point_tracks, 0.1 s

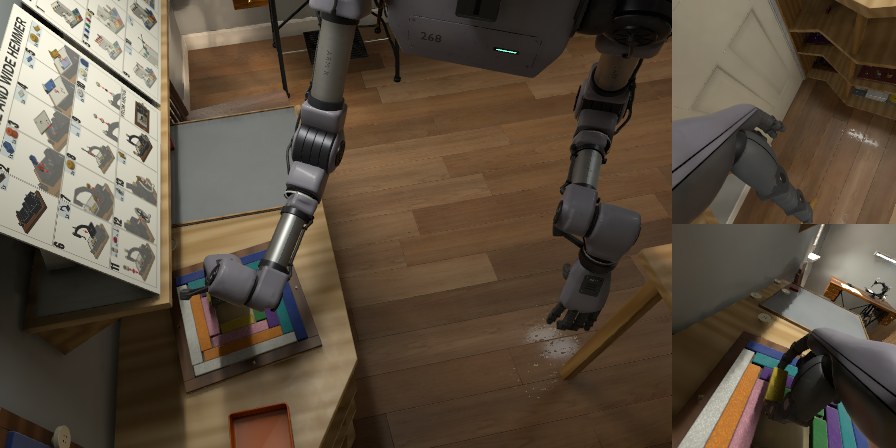R -274 147 1142, -21 63 75, -24 -78 58, 29, tips 15 15 124, 23 75 125, 5 44 65, -12 41 58, -27 39 53. L 467 145 1059, 15 22 96, 28 -94 17, 96, tips 15 12 123, 26 -105 124, 5 -106 125, -16 -106 122, -40 -102 103. Base. Camera 1881, -3 -57 -82
0: (214.5, 258.1, 1.052)
1: (213.5, 298.5, 1.128)
2: (211.3, 279.8, 1.156)
3: (0.015, 0.015, 0.124)
4: (0.023, 0.075, 0.125)
5: (0.005, 0.044, 0.065)
6: (-0.012, 0.041, 0.058)
7: (-0.027, 0.039, 0.053)
10: (578.7, 287.4, 0.943)
11: (566.3, 266.4, 1.069)
12: (554.9, 320.7, 1.049)
13: (0.015, 0.012, 0.123)
14: (0.026, -0.105, 0.124)
15: (0.005, -0.106, 0.125)
16: (-0.016, -0.106, 0.122)
17: (-0.040, -0.102, 0.103)
base: (0.000, 0.000, 0.000)

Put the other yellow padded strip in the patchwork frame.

0: (221.1, 269.3, 1.041)
1: (219.2, 306.3, 1.121)
2: (217.7, 292.9, 1.141)
3: (0.016, 0.021, 0.123)
4: (0.022, 0.068, 0.124)
6: (-0.011, 0.041, 0.058)
10: (578.7, 287.5, 0.943)
11: (566.2, 266.4, 1.069)
12: (554.7, 320.7, 1.049)
